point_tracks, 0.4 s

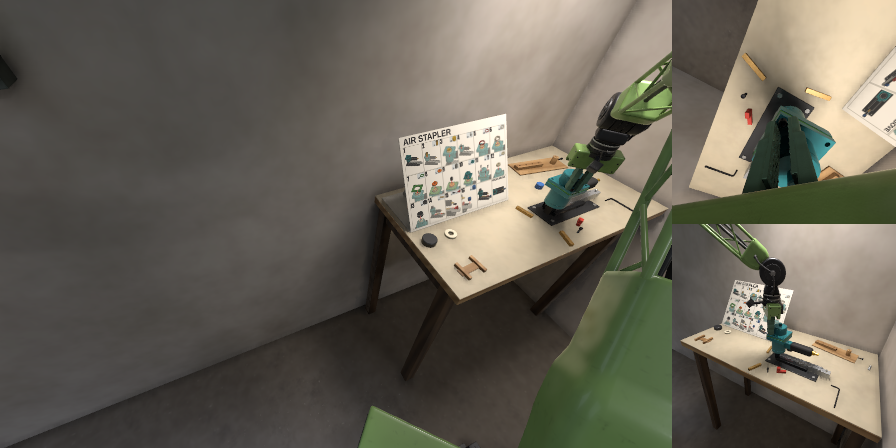R 723 -103 894, 0 71 71, -93 -27 26, 13. Base. Head 23 45. Camera 692, 0 -71 -71
0: (594.6, 155.3, 0.810)
1: (575.9, 190.6, 0.890)
2: (563.8, 188.1, 0.899)
base: (0.000, 0.000, 0.000)
head: (0.408, 0.784)

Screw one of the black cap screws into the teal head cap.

0: (596.4, 158.2, 0.799)
1: (577.5, 193.6, 0.879)
2: (565.2, 191.1, 0.888)
